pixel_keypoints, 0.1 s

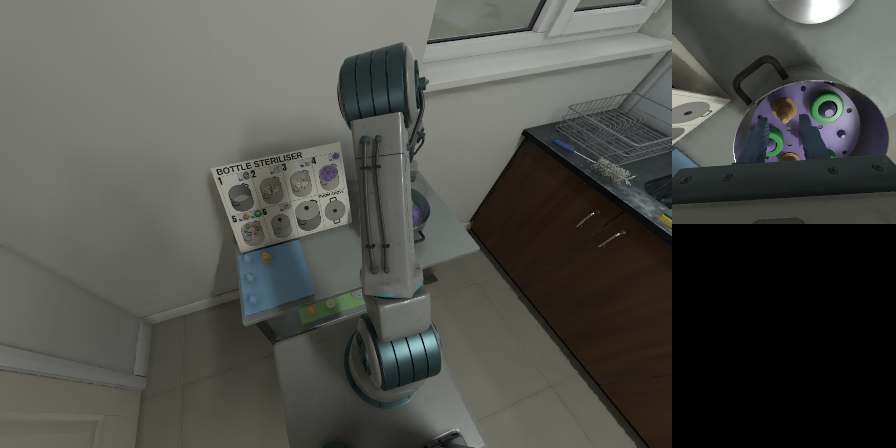R 184 -106 842, 0 61 79, 98 16 -12, 34. Base. Head -18 52. Camera 782, 0 -61 -79

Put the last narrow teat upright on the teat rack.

R557399466540443470561446469 B500500500 E500500
